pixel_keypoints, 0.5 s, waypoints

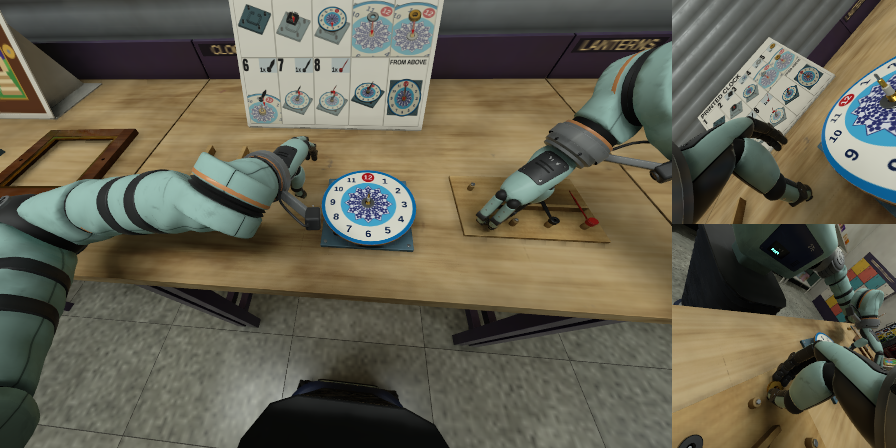R 259 -7 362, 4 54 84, -93 34 -17, 10, tips 13 27 104, 20 49 104, 6 51 105. L -53 -90 409, 13 16 98, -20 97 -14, 60, tips 13 -3 104, 18 -75 105, 4 -75 105. Base. Camera 331, -4 -54 -84

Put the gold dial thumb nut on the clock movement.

R726394460668482470658489474t501513496i499495499m499494498 L447372499465458498475393500t500500500i500500500m500501500 B500500500
